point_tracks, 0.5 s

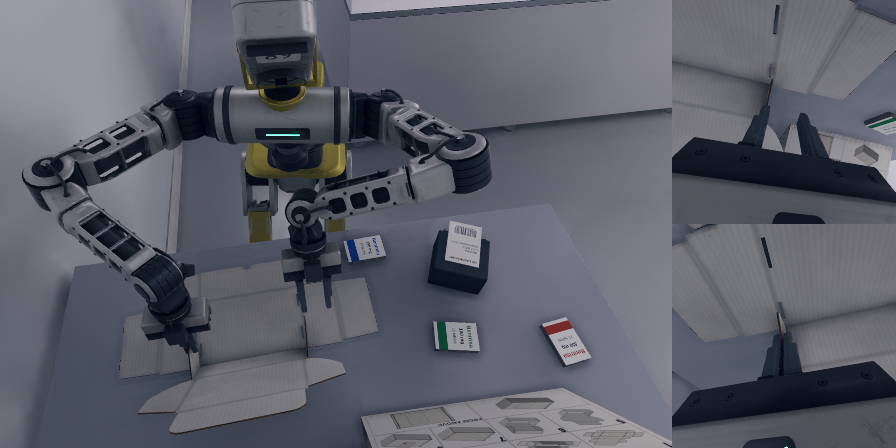R -288 243 822, 2 73 68, 98 -14 12, 2. L -41 160 839, 8 91 41, 98 -14 12, 39. Base. Camera 887, 1 -57 -82
0: (172.8, 309.3, 0.741)
1: (184.5, 345.8, 0.821)
2: (195.9, 343.9, 0.824)
10: (308.7, 250.0, 0.790)
11: (329.2, 299.5, 0.843)
12: (300.6, 304.4, 0.836)
base: (0.000, 0.000, 0.000)

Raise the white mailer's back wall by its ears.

0: (178.5, 285.9, 0.799)
1: (186.9, 337.5, 0.843)
2: (196.9, 335.8, 0.846)
10: (340.2, 258.5, 0.771)
11: (360.1, 292.7, 0.861)
12: (319.0, 299.2, 0.850)
